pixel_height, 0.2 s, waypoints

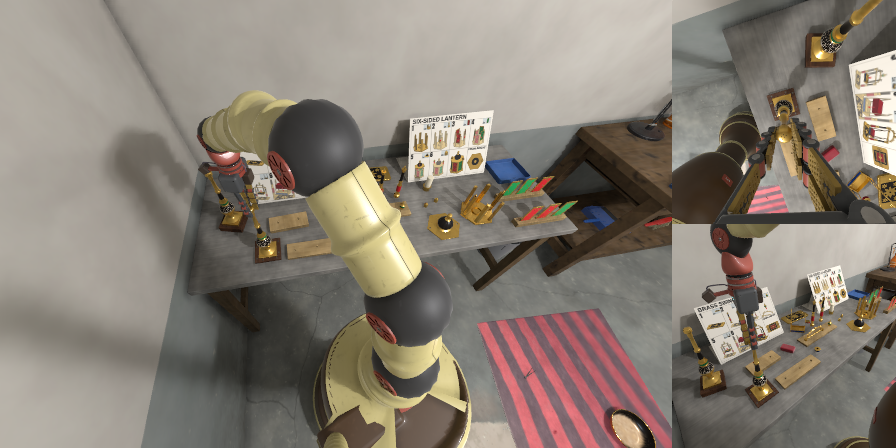R -279 637 520, 1 100 1, 6 -1 100, 22. Camera 916, 0 81 58, 100 0 0

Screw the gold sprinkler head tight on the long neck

R249207280501546501514
